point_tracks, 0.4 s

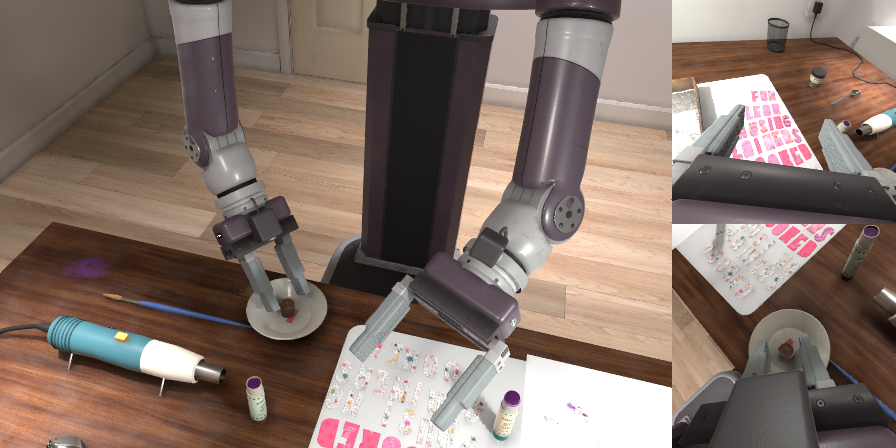R -67 93 795, 41 91 9, -79 40 -46, 38. L 63 149 569, -65 74 -16, -68 -48 55, 94. Camera 634, 0 -75 -66
0: (246.8, 211.1, 0.783)
1: (302.5, 283.4, 0.808)
2: (266.3, 303.2, 0.781)
10: (478.5, 283.7, 0.588)
11: (359.3, 343.5, 0.600)
12: (447.9, 418.3, 0.537)

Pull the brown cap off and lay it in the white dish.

0: (232.6, 162.1, 0.752)
1: (299.3, 234.6, 0.782)
2: (244.1, 262.4, 0.743)
10: (478.6, 283.5, 0.588)
11: (359.3, 343.2, 0.600)
12: (448.2, 418.1, 0.537)
